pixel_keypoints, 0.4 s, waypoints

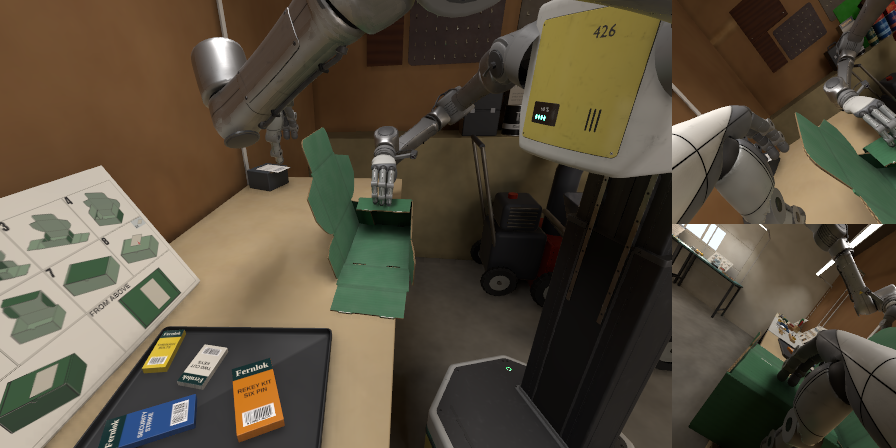R 138 -60 890, -6 100 -5, -21 -6 -98, 65, tips 11 5 135, 24 85 136, 6 87 135, -11 83 131. L -106 -167 687, 12 64 76, -14 77 -63, 67, tips 12 -9 134, 25 -92 135, 7 -93 135, -12 -94 131. Camera 1263, -4 -90 -43

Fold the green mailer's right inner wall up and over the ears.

R551403498550470496548465505t499499500i500498500m500500500r500501500 L436324516445422513455380517t500500500i500500501m500500501r500500500
